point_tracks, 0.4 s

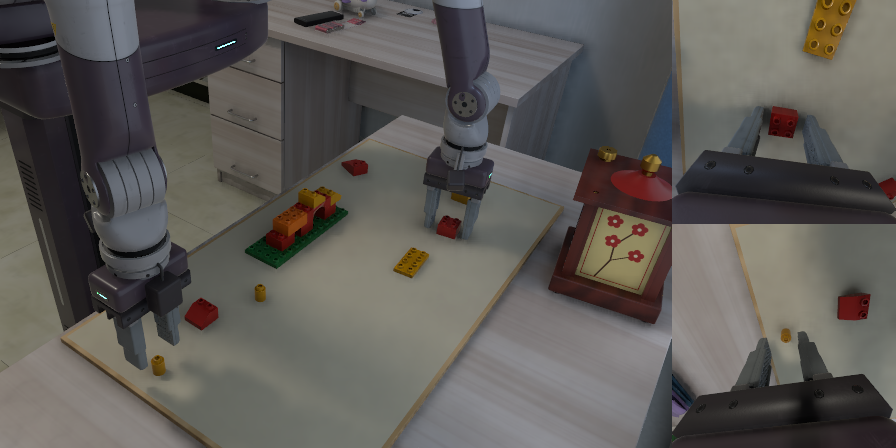R -214 139 705, -6 82 57, 57 -44 69, 37. L 187 0 1001, -5 82 57, -89 -29 34, 54. Base. Camera 583, 5 -82 -57
0: (137.8, 261.7, 0.637)
1: (131.3, 357.2, 0.685)
2: (169.9, 328.8, 0.725)
10: (460.0, 158.7, 0.933)
11: (426.6, 216.3, 1.013)
12: (469.5, 229.3, 0.988)
base: (0.000, 0.000, 0.000)

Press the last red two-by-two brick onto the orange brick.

0: (137.9, 261.5, 0.637)
1: (131.4, 357.0, 0.685)
2: (170.0, 328.6, 0.725)
10: (459.5, 158.9, 0.933)
11: (437.6, 219.9, 1.007)
12: (457.2, 225.9, 0.995)
